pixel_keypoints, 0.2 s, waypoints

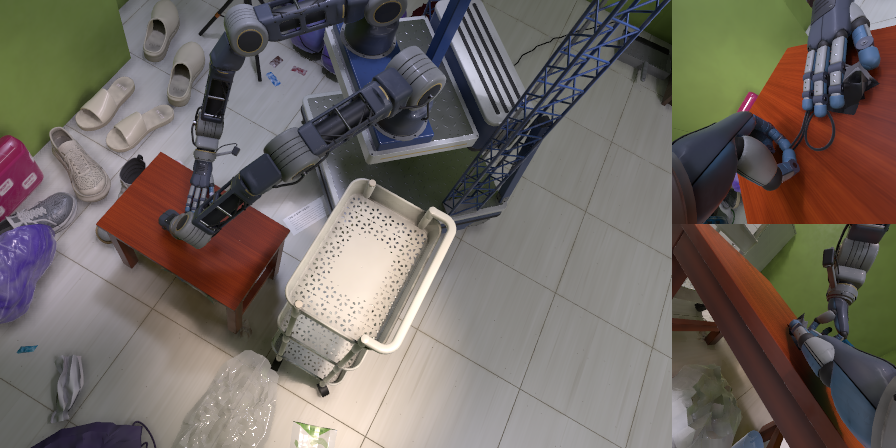R -394 -78 1666, -16 71 69, -9 68 -73, 25, tips 46 87 62, 22 121 81, 4 128 86, -15 123 80. L -450 14 1570, -16 41 90, 73 66 -17, 0, tips 15 -32 91, 16 -43 92, 5 -37 54, -8 -36 48. Camera 1842, 16 -40 -90

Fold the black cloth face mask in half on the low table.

R368415502370455501368466505t500500500i500499501m500497503r500494506 L336479500344511499337502500t500496498i501505497m500500500r500501501
